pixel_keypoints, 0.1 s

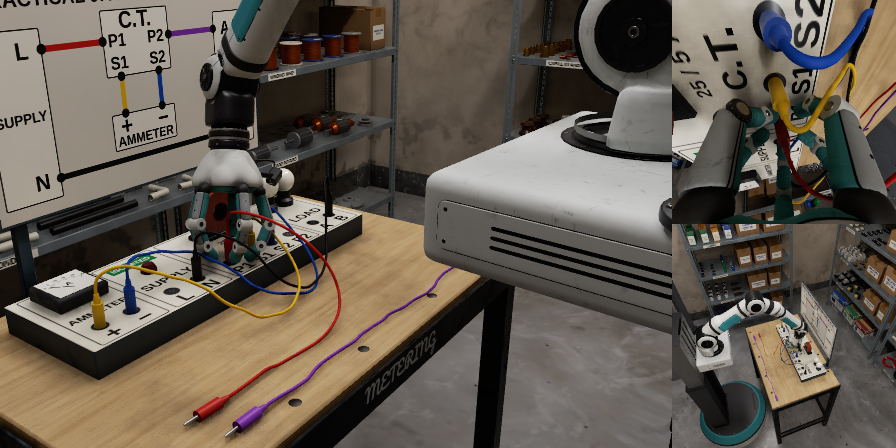R -159 41 1019, -2 100 0, -4 0 -100, 35, tips 0 -24 145, 31 -10 146, 16 21 146, -16 21 146, -26 -9 146. Base. Camera 1267, -1 -93 -36

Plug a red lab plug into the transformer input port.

R393420502396541503387543498t500493504i502499501m500500500r500500500l500500500
